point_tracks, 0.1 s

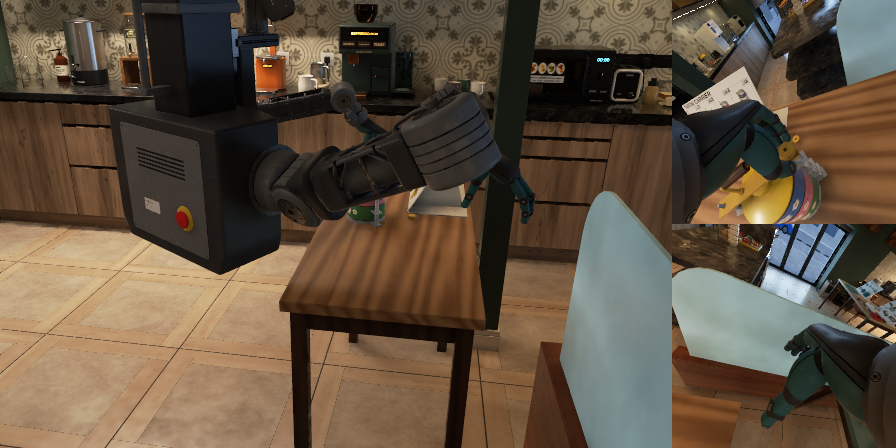R 313 -33 1103, 5 86 50, 90 18 -39, 96, tips 15 -12 123, 21 106 124, 4 106 125, -13 107 122. L 122 -179 1655, -1 93 38, -97 9 -24, 31, tips 14 -23 124, 24 -69 125, 6 -69 125, -10 -42 56. Base. Camera 1438, 0 -93 -38
0: (500.5, 149.6, 1.043)
1: (465.0, 201.6, 1.125)
2: (524.9, 211.4, 1.080)
3: (0.015, -0.012, 0.123)
4: (0.021, 0.106, 0.124)
5: (0.004, 0.106, 0.125)
6: (-0.013, 0.107, 0.122)
10: (378.0, 121.9, 1.610)
11: (368.1, 162.9, 1.649)
12: (384.7, 161.8, 1.662)
13: (0.014, -0.023, 0.124)
14: (0.024, -0.069, 0.125)
15: (0.006, -0.069, 0.125)
16: (-0.010, -0.042, 0.056)
base: (0.000, 0.000, 0.000)

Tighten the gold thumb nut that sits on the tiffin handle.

0: (500.7, 149.5, 1.043)
1: (465.2, 201.6, 1.125)
2: (525.2, 211.4, 1.080)
10: (378.4, 121.9, 1.610)
11: (370.5, 164.0, 1.638)
12: (383.1, 160.9, 1.671)
13: (0.015, -0.023, 0.124)
14: (0.024, -0.070, 0.125)
15: (0.006, -0.070, 0.125)
16: (-0.010, -0.041, 0.061)
